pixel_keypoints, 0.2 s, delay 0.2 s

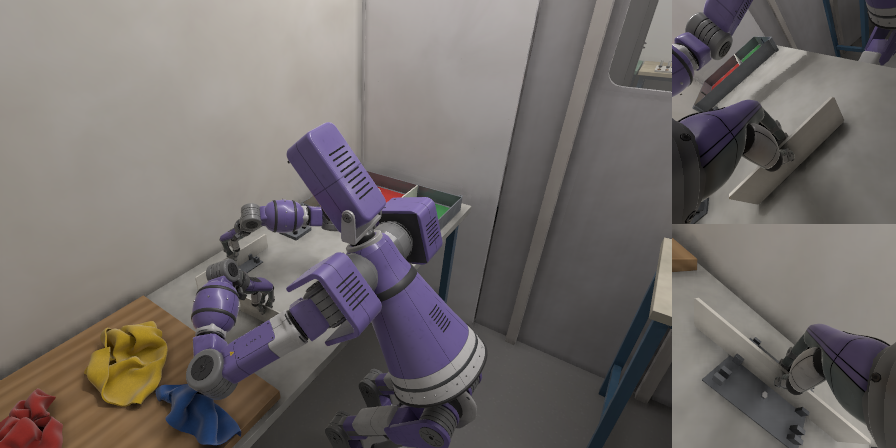R -383 123 1544, 2 85 52, -88 -23 42, 0, tips 16 38 124, 21 53 126, 5 51 124, -13 48 122. L -225 269 1311, 3 85 52, -72 38 -59, 0, tips 18 -39 123, 22 -54 125, 8 -51 125, -12 -47 121. Base. Camera 1760, -2 -85 -52

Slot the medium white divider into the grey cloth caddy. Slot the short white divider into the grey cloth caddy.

R391500493398543494394541494t504536481i497475488m500494496r502493497 L423572491t502467482i498522489m497511494r501504498 B500500500
